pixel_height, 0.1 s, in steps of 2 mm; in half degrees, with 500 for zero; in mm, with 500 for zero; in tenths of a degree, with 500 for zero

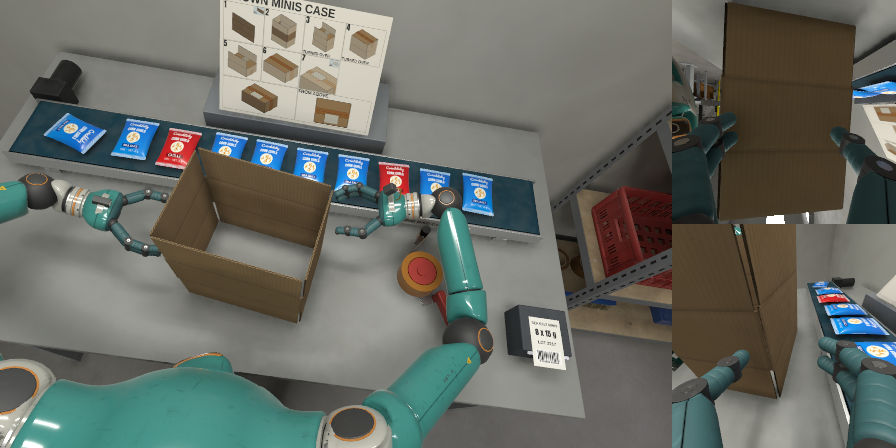R 106 796 445, -96 29 0, 1 3 100, 75, tips 0 -47 146, 12 46 147, -12 45 147. L -285 793 388, 95 30 -10, 11 0 99, 104, tips 0 61 146, 12 -60 147, -12 -60 147. Base. Camera 1745, 10 88 46, 99 -11 0

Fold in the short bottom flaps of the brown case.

R343210478500500496513t500491500i500510500m500510500 L159222479500500504513t500509500i500490500m500490500 B500500500
